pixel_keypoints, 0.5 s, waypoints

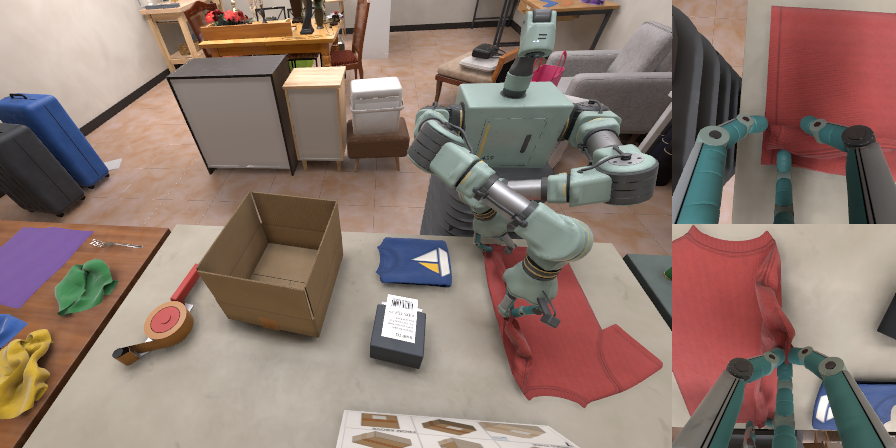R 401 195 680, 7 72 69, -82 -36 45, 2, tips 0 -7 148, 9 7 148, -7 5 148. L 496 64 908, 55 63 55, 34 44 -83, 43, tips 0 29 147, 25 -15 147, -26 -15 147. Base. Camera 1561, -7 -70 -71

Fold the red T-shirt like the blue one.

R694579500689637487660617513t500531477i466478468m536478466 L660489488677538490657520497t500500500i500500500m500500501 B500500500
